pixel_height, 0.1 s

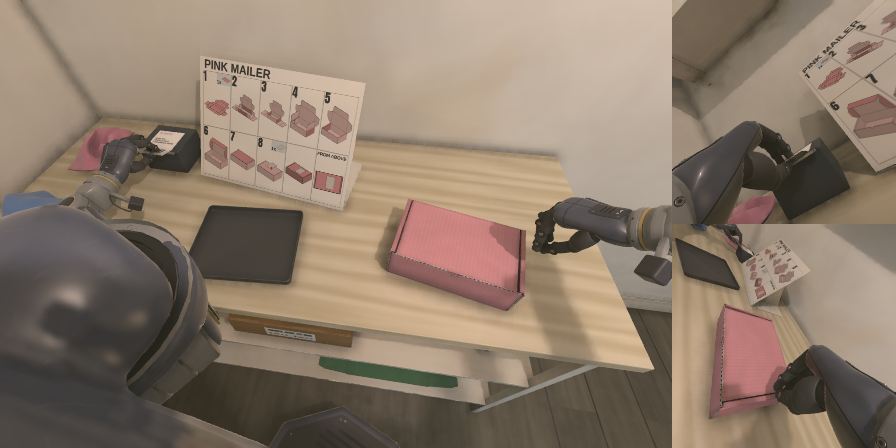R 371 457 310, -7 99 12, -54 -14 83, 0, tips 14 43 124, 21 50 125, 4 49 125, -12 51 122, -28 90 109. L -484 518 643, 14 57 81, -9 82 -56, 0, tips 16 -47 122, 25 -58 125, 5 -58 125, -9 -41 58, -21 -40 52. Base. Head 31 52. Camera 599, 0 79 62, 100 0 0

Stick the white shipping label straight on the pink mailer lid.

R542245142t504524487i498486494m501494497r500500500l501499500 L150148093498500501500t503478488i496515493m500515492r499499499l500500500 B500500500
